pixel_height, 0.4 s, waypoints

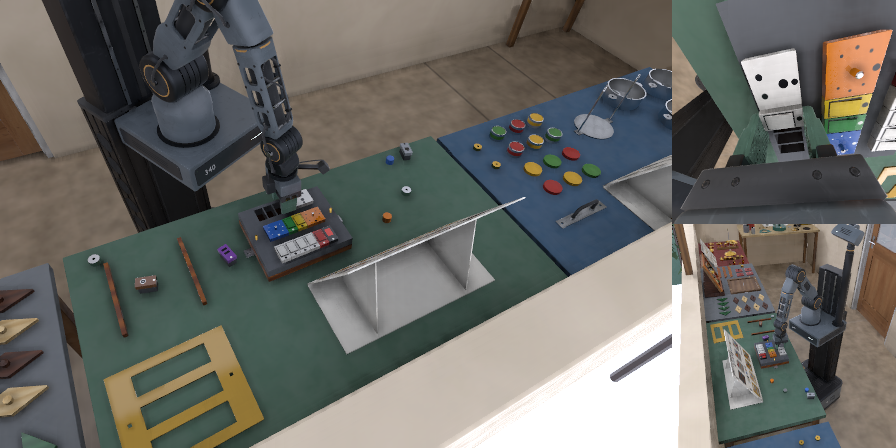R -77 851 755, 0 100 0, 47 0 -88, 44. Base. Camera 919, 5 78 63, 100 -6 0

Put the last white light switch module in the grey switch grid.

R283203056500500500490 B500500500
